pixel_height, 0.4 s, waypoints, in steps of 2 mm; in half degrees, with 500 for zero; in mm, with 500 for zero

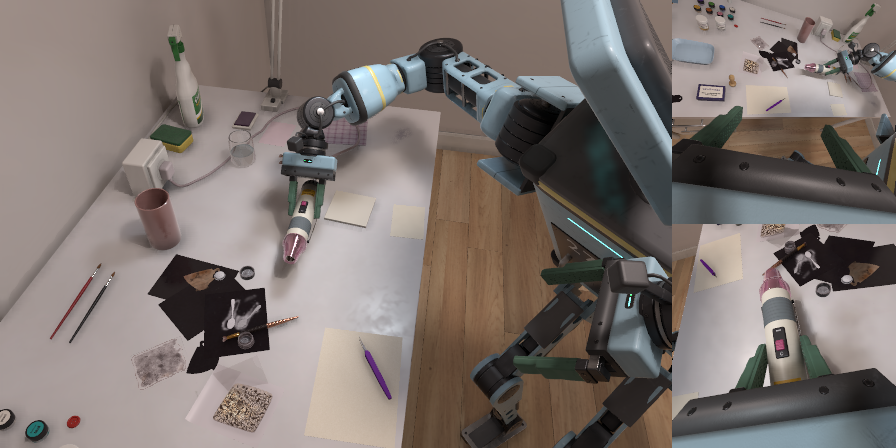R -69 777 804, -11 71 -69, -99 0 16, 45. L 232 496 339, -60 67 43, 45 -16 88, 110. Camera 1601, 0 71 70, 100 0 0

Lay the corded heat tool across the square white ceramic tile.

R339186414500473499490 L541317553
